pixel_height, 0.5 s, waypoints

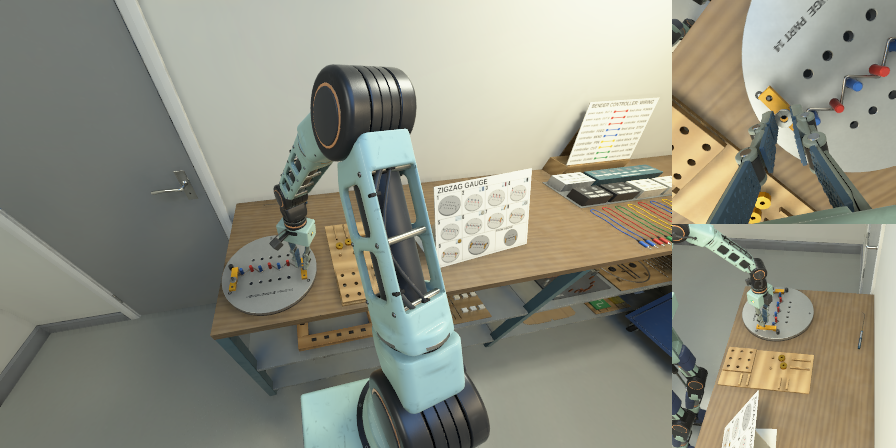R -114 621 467, 0 100 -1, -95 0 31, 18. Base. Camera 694, 0 69 72, 100 0 0

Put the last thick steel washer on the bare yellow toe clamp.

R301262069500500500491 B500500500
